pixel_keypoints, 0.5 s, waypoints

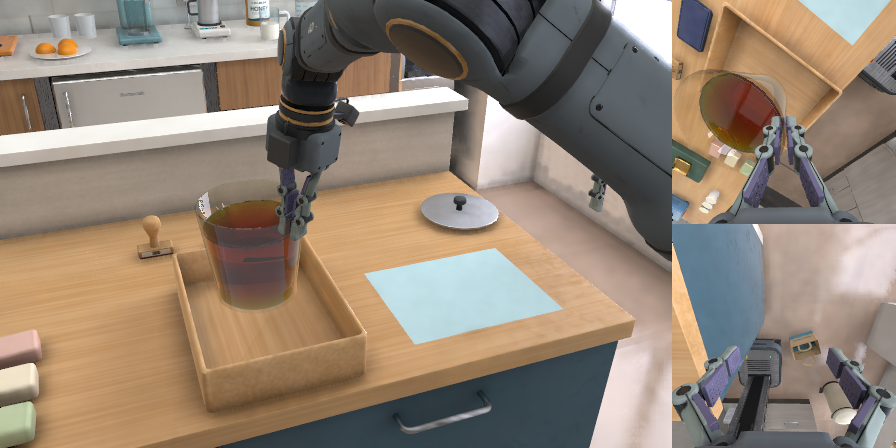R 540 -36 1208, 0 88 48, 94 -16 29, 106. L -55 -2 819, -13 82 56, 81 41 -42, 5. Camera 1503, 0 -88 -48

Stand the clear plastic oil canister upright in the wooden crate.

R796382499753478499810462500 L474403519468527521456517518
